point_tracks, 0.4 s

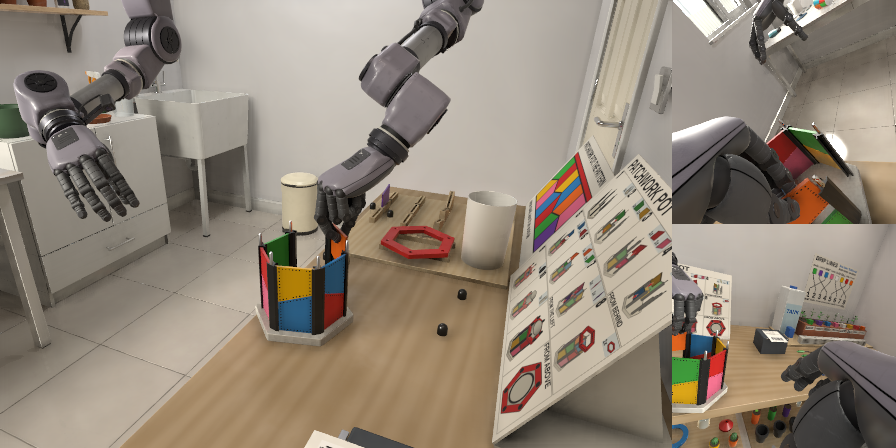R -332 -37 691, 44 83 33, 43 13 -89, 96, tips 15 -12 123, 26 105 124, 5 106 125, -16 106 122, -40 102 103. L 5 11 690, -7 93 37, 95 -6 32, 0, tips 15 -40 124, 21 -54 125, 5 -53 126, -12 -43 56, -28 -41 51. Base. Camera 426, 2 -92 -39
0: (75.2, 131.0, 0.651)
1: (124.0, 197.0, 0.743)
2: (124.3, 202.8, 0.639)
3: (0.015, -0.012, 0.123)
4: (0.026, 0.105, 0.124)
5: (0.005, 0.106, 0.125)
6: (-0.016, 0.106, 0.122)
7: (-0.040, 0.102, 0.103)
10: (343.6, 155.2, 0.646)
11: (344.0, 229.8, 0.693)
12: (332.0, 230.6, 0.687)
13: (0.015, -0.040, 0.124)
14: (0.021, -0.054, 0.125)
15: (0.005, -0.053, 0.126)
16: (-0.012, -0.043, 0.056)
17: (-0.028, -0.041, 0.051)
base: (0.000, 0.000, 0.000)

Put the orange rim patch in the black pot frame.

10: (343.3, 161.3, 0.650)
11: (343.7, 235.1, 0.697)
12: (331.8, 235.9, 0.691)
13: (0.017, -0.056, 0.118)
14: (0.020, -0.046, 0.122)
15: (0.005, -0.046, 0.122)
